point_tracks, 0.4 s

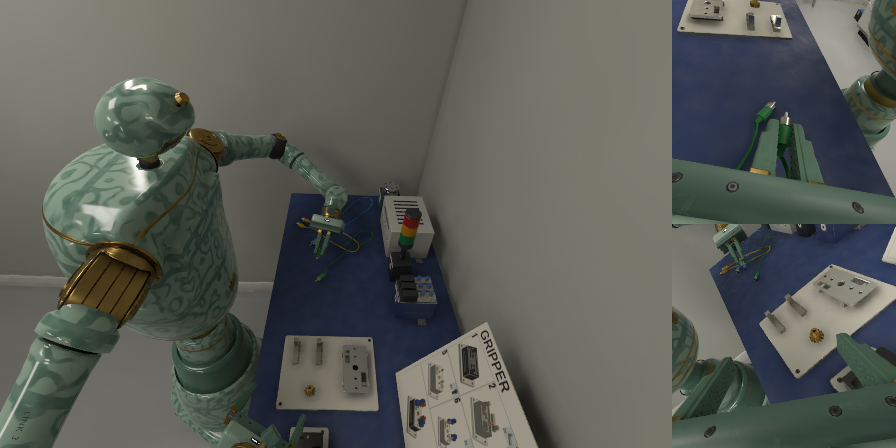R -124 376 638, 23 -17 96, 88 47 -12, 110. L -55 94 1054, -27 94 -22, -95 -22 23, 13. Base. Camera 835, 3 -75 -66
0: (245.6, 457.1, 0.523)
1: (248.4, 388.3, 0.646)
2: (301.9, 422.2, 0.630)
10: (328.4, 217.8, 1.081)
11: (314.2, 249.4, 1.058)
12: (323.4, 251.7, 1.050)
base: (0.000, 0.000, 0.000)

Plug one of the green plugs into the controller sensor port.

0: (245.7, 457.1, 0.523)
1: (248.5, 388.3, 0.646)
2: (302.0, 422.3, 0.630)
10: (324.0, 212.5, 1.105)
11: (320.2, 245.2, 1.071)
12: (325.9, 245.3, 1.070)
